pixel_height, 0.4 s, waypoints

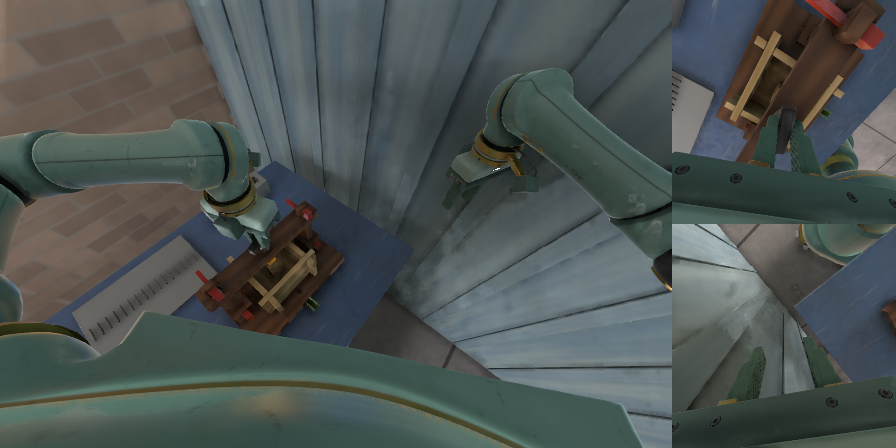R 268 380 314, 0 100 0, -91 0 -42, 45. L -154 391 220, 0 100 0, 93 0 -36, 15. Base. Camera 613, 0 84 55, 100 0 0

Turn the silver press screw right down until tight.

R457198232500500500500 L258238220500610500491 B500500500
